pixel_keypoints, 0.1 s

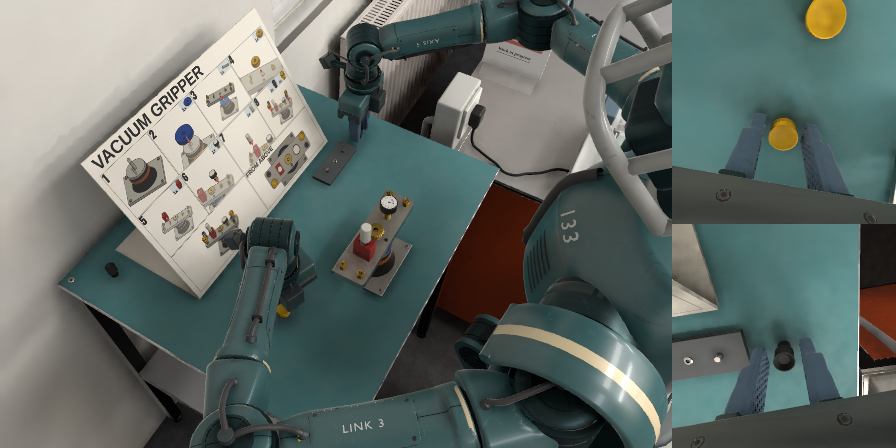R 47 -194 1188, -1 57 82, 45 -73 51, 29. L -87 140 957, -1 56 83, 78 -52 36, 34. Base. Camera 892, 1 -57 -82

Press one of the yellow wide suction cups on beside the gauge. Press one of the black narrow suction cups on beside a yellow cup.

R525290501518368502526347499 L441572499458614498435638501
